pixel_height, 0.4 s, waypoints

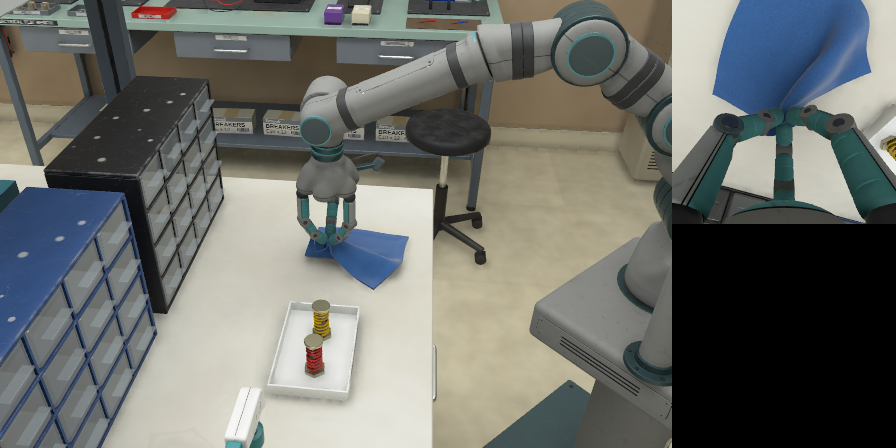R -19 754 1039, 0 100 0, -17 0 -99, 5, tips 0 -11 179, 11 7 178, -11 7 179. Camera 818, 0 57 82, 100 1 0

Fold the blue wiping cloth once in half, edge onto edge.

R327232037500500500495t500516490i481488487m520489486
